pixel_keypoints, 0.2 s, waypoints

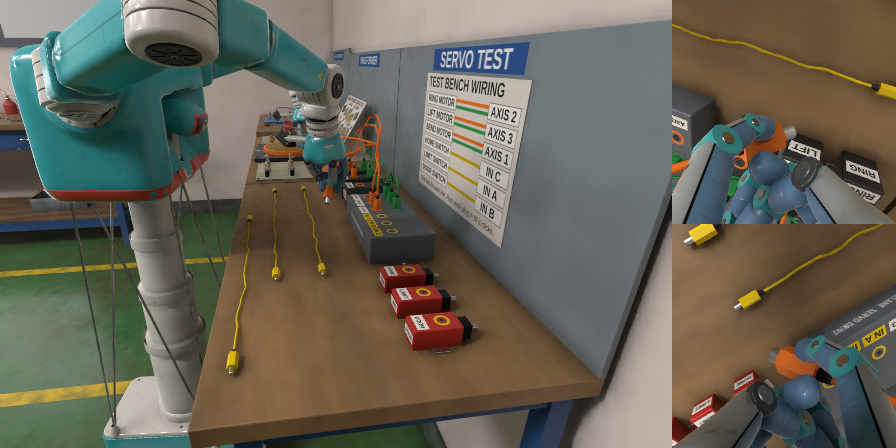R -18 -71 789, 5 80 60, 89 -30 33, 0, tips 0 26 78, 19 0 126, 0 20 126, 16 0 92. L -90 -247 1234, 12 98 17, -91 4 41, 0, tips 0 -26 78, 17 0 126, 0 -19 126, 14 0 93. Base. Camera 1256, 0 -92 -39

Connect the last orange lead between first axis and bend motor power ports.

R488362533490439541499435538t500497506i490500496m500487495r505500490 L467326516472383510477381510t500502506i490500496m500511495r503500492 B500500500
